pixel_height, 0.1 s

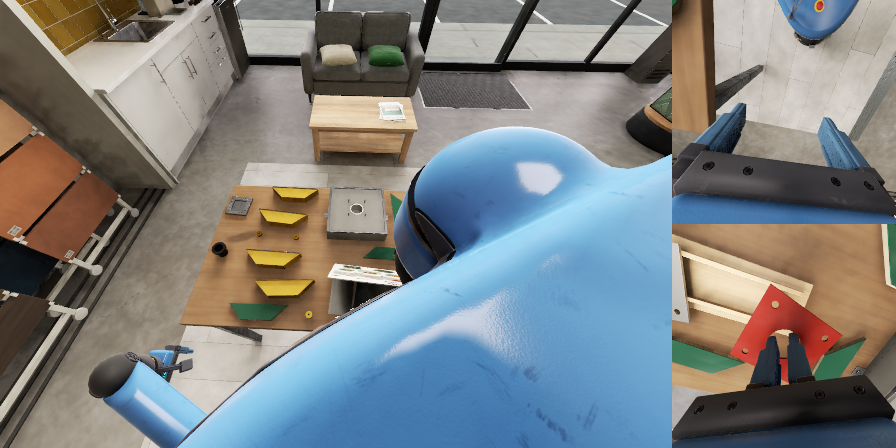R 407 780 532, 0 100 0, -90 0 -45, 15. L -446 769 -7, 0 100 0, -1 0 -100, 94. Base. Camera 854, 0 84 54, 100 0 0

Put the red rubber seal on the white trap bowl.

R420210085500497500503 L179371085 B500500500
